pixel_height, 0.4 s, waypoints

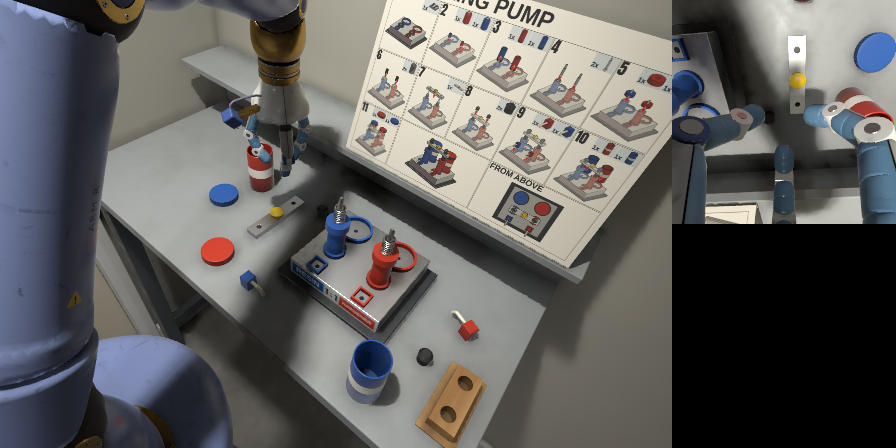R -60 422 544, 0 100 -1, -28 1 96, 39, tips 0 -27 146, 24 14 147, -24 14 146. Base. Camera 589, 6 73 68, 100 -8 0

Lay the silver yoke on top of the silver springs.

R274175116501456500501t500500500i500500500m500500500
